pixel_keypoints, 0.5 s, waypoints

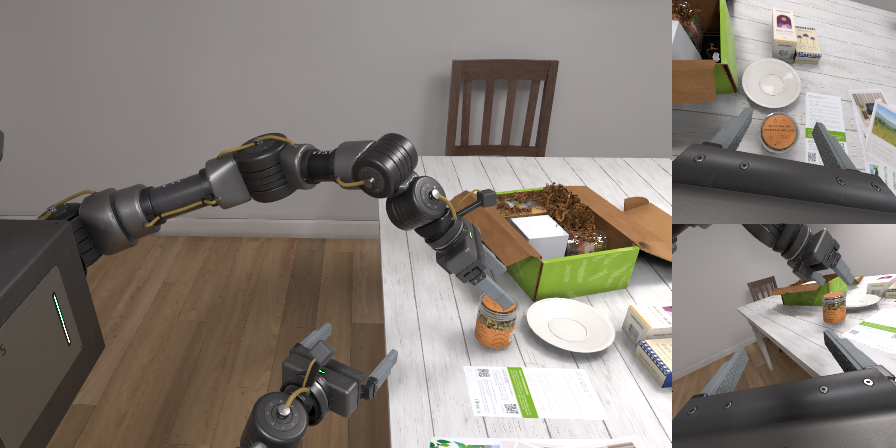R 32 186 841, 53 -34 78, 85 26 -46, 106. L 277 100 918, 73 64 26, -13 49 -86, 84. Camera 665, -1 -87 -50

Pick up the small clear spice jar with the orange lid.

R477746499 L614536511666630510658575509
